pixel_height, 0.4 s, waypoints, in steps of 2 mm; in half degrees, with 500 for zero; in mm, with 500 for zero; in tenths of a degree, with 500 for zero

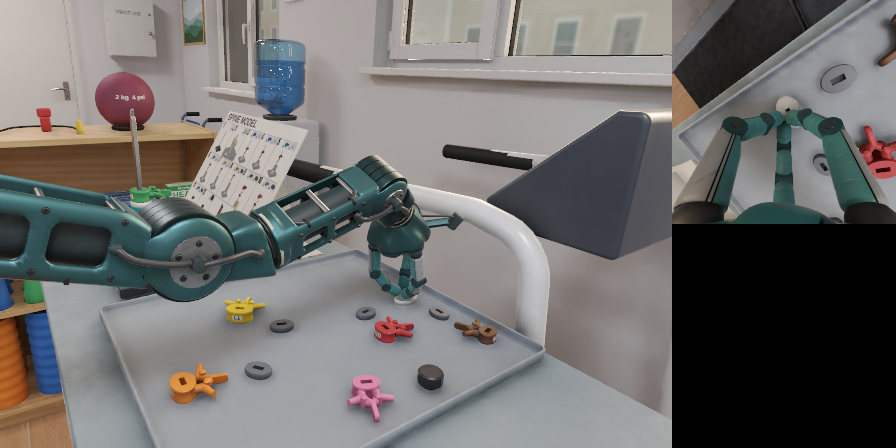R 125 341 712, 15 96 24, -43 29 -86, 4, tips 0 -11 152, 10 6 153, -8 4 152. Base. Camera 1231, 1 31 95, 100 -4 0

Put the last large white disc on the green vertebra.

R386286443493490503504t500500500i500500501m494503503 B500500500
